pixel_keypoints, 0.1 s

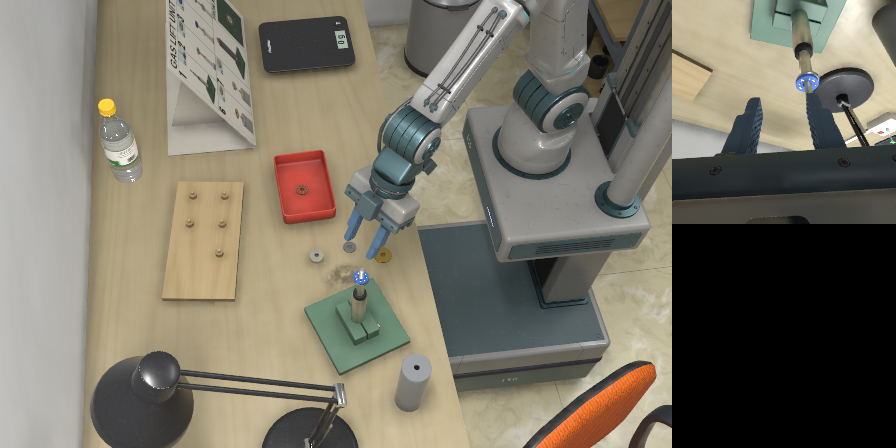R 43 30 1291, -31 73 61, 71 60 -36, 39. Camera 1341, 2 -55 -83

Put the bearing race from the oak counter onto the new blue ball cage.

R545413526509475527533508527
